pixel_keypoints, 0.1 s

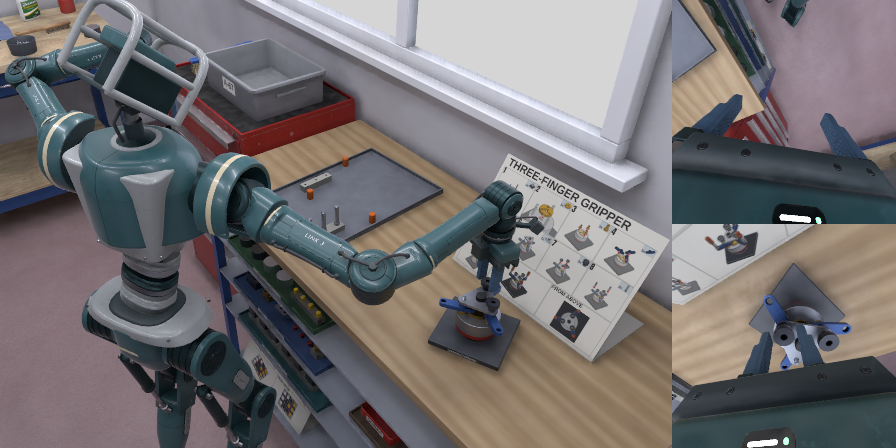R 327 120 1317, 1 80 60, 39 55 -74, 35. L -487 -279 1635, 1 80 60, -100 -1 3, 110. Base. Camera 1023, -1 -80 -60

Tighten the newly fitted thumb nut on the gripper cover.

R658516500639573496661589505 B500500500
